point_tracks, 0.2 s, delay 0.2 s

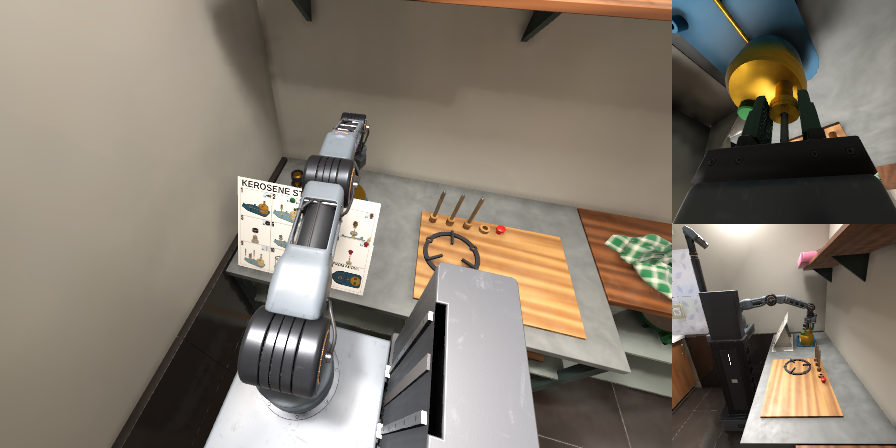R 50 -173 988, 0 61 79, 63 -61 47, 33. Base. Head -75 52. Camera 836, 0 -61 -79
0: (351.1, 144.1, 0.893)
1: (344.8, 177.1, 0.975)
2: (354.1, 168.9, 1.000)
base: (0.000, 0.000, 0.000)
head: (-1.308, 0.909)

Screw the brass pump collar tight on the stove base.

0: (351.4, 144.3, 0.891)
1: (342.8, 173.6, 0.985)
2: (357.0, 172.7, 0.987)
head: (-1.306, 0.909)
